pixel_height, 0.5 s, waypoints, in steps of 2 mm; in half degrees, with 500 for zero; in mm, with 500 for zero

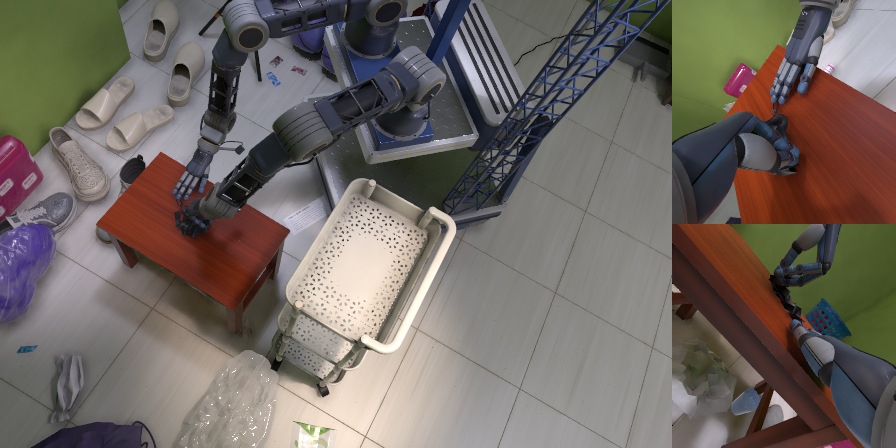R -174 1532 795, -11 96 -27, -45 -29 -84, 28, tips 46 87 62, 22 122 79, 4 132 81, -15 124 79. L -131 1459 654, 19 98 -9, 87 -21 -45, 0, tips 9 -34 105, 17 -35 103, 6 -43 108, -11 -38 102. Camera 1842, 14 90 41, 99 -16 0

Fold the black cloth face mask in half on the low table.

R198185152502500499484t500500500i500497503m500493508r500496504 L208219192t506478491i499508496m498512494
